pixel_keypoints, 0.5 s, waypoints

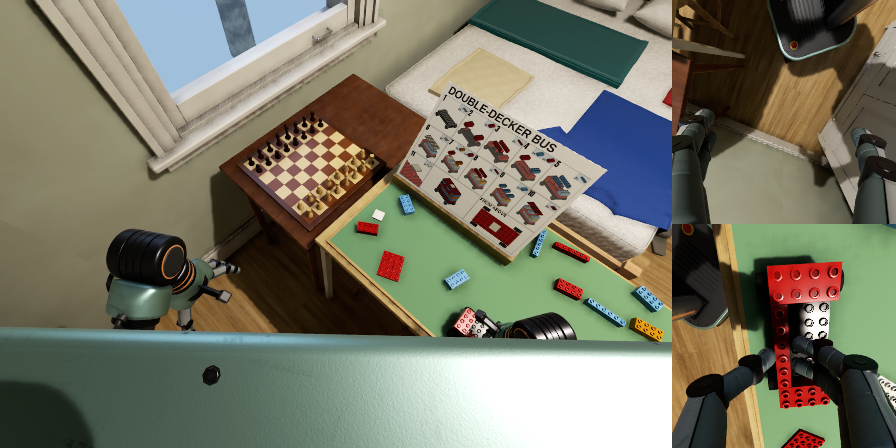R 361 292 729, 4 43 90, 69 -67 28, 16, tips 0 -17 145, 12 16 147, -12 16 146. L -253 153 619, 0 46 89, -38 82 -43, 126, tips 0 75 145, 12 -74 147, -12 -74 147. Base. Camera 862, 0 -46 -89

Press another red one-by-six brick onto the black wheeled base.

R722641474685663476695643479t500496501i500504500m500502500 L351585500 B500500500
